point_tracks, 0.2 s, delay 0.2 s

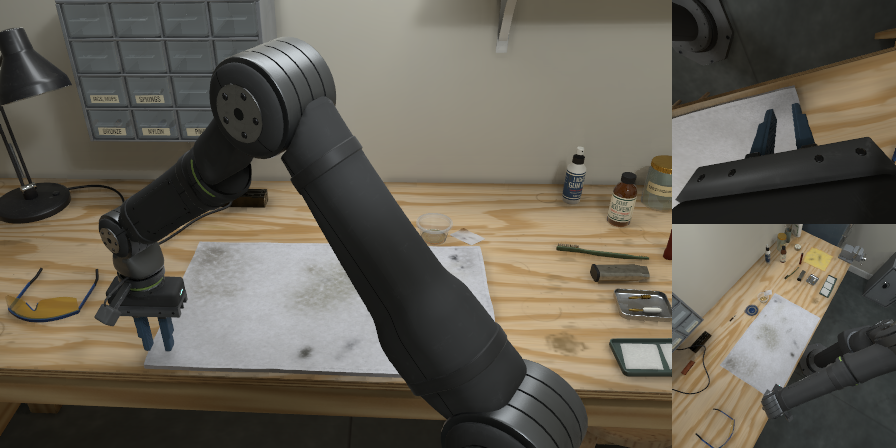R -293 195 1061, 3 84 54, -100 -1 8, 24. Camera 760, -3 -84 -54
0: (143.4, 283.2, 0.997)
1: (170.4, 341.3, 1.059)
2: (144.3, 340.5, 1.063)

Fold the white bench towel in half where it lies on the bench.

0: (143.9, 286.8, 1.000)
1: (170.6, 344.4, 1.063)
2: (144.6, 343.6, 1.067)
